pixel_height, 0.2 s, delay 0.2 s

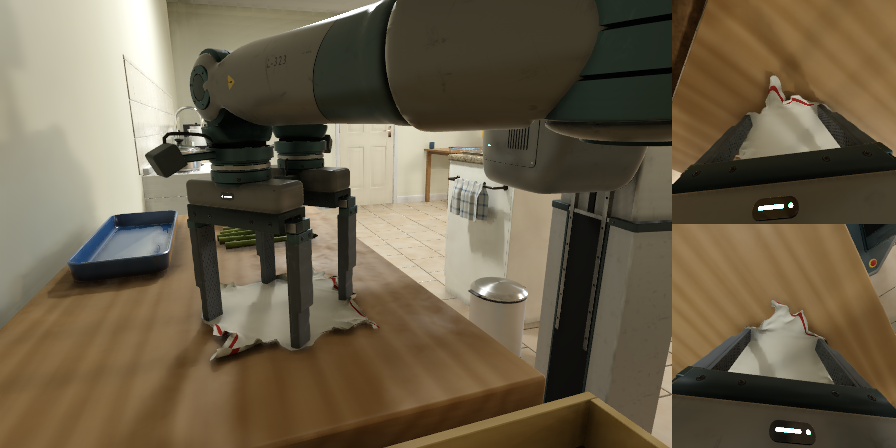R -49 222 544, 0 100 -1, 88 0 -48, 122. L -101 222 426, 0 100 0, -87 0 49, 122. Base. Camera 235, 0 24 97, 100 2 0

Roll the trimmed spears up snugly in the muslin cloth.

R305282008500501499501 L251325009500501501505 B500500500
